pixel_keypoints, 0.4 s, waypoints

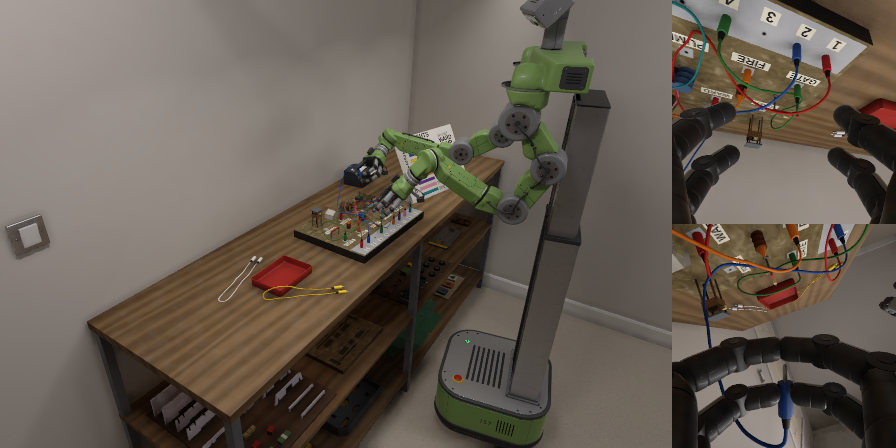R 105 -179 1875, -49 73 -48, 71 1 -70, 0, tips 18 -7 129, 18 4 129, -18 12 130, -18 -11 130. L 166 -61 1707, -61 61 51, -24 47 -85, 70, tips 18 43 147, 18 -43 147, -18 -43 147, -18 44 147. Base. Camera 921, 0 -89 -47

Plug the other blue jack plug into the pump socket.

R538402500t500506496i500490493m500489494r500511493 L538385512522429534529412520t500501500i500499500m500500500r500500500 B500500500
